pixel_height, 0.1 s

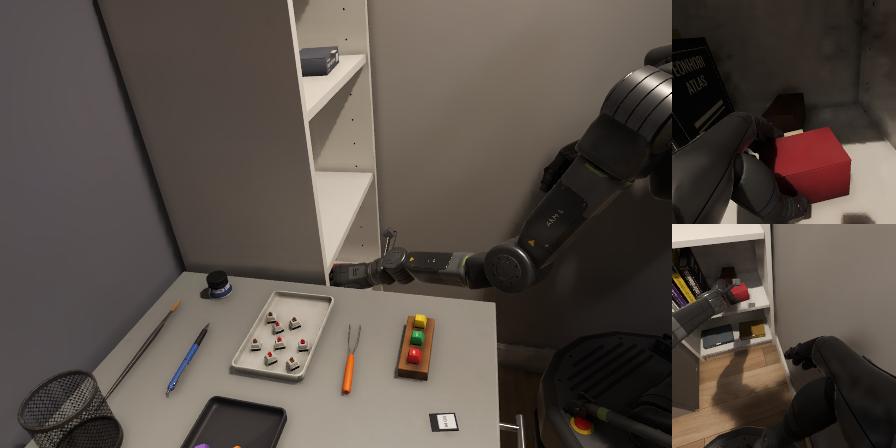R 477 493 902, -27 85 -46, -62 21 76, 96, tips 15 -12 123, 21 106 124, 4 106 125, -13 107 122, -28 104 102. L -62 773 976, -30 83 47, 95 30 6, 61, tips 16 -7 124, 21 -83 125, 4 -83 125, -13 -83 122, -27 -81 111. Camera 808, -5 51 86, 100 10 0

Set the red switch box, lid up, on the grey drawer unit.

R569188315 L340284036500500500483t500481499i500509500m500505499r500502500l499501499
